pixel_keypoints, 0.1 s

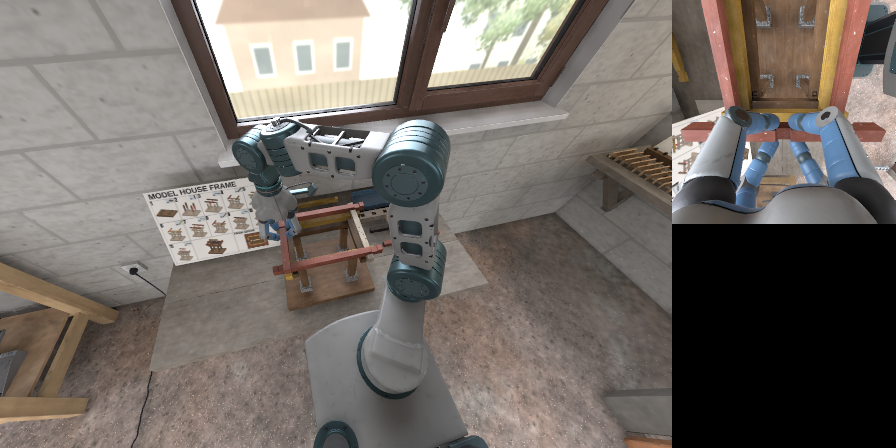R -152 17 639, 0 62 79, -52 67 -53, 26, tips 0 -21 156, 21 0 157, 0 24 157, -24 0 157. Base. Head -14 52. Camera 819, 0 -62 -78

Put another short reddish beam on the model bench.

R451459505461498498455509511t500505498i489499495m501490496r510499496 B500500500 E500500
